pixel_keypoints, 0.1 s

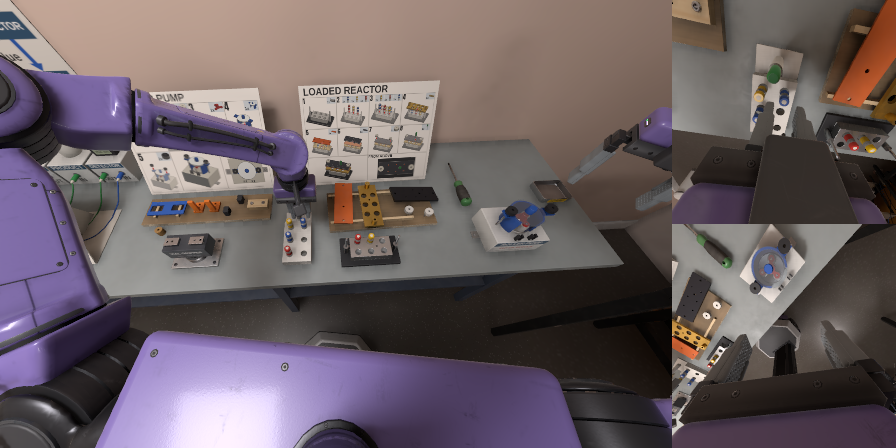R 483 -65 402, 0 52 85, 82 49 -30, 94. L -96 -33 625, -1 52 85, 100 -5 4, 28. Base. Head 5 59. Camera 621, 0 -52 -85

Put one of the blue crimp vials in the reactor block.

R859354502 L460452560474490550457491550 B500500500
